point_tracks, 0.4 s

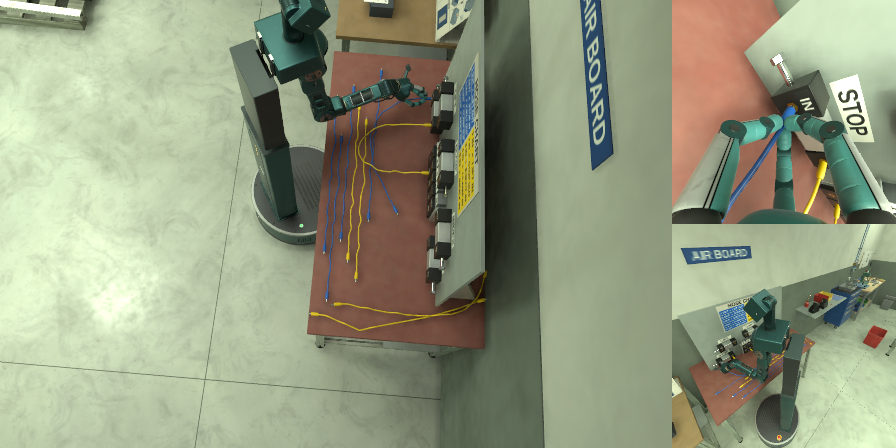R 379 -551 2327, 85 21 48, 21 71 -68, 5, tips 0 -11 151, 8 5 151, -10 6 151. Base. Camera 2122, 3 -30 -95
0: (400.2, 87.5, 2.269)
1: (421.2, 95.0, 2.335)
2: (423.0, 98.2, 2.318)
3: (0.000, -0.011, 0.151)
4: (0.008, 0.005, 0.151)
5: (-0.010, 0.006, 0.151)
base: (0.000, 0.000, 0.000)

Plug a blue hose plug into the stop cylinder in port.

0: (402.5, 87.4, 2.268)
1: (423.7, 95.2, 2.332)
2: (425.2, 97.7, 2.318)
3: (0.000, -0.007, 0.150)
4: (0.004, 0.002, 0.148)
5: (-0.005, 0.003, 0.149)
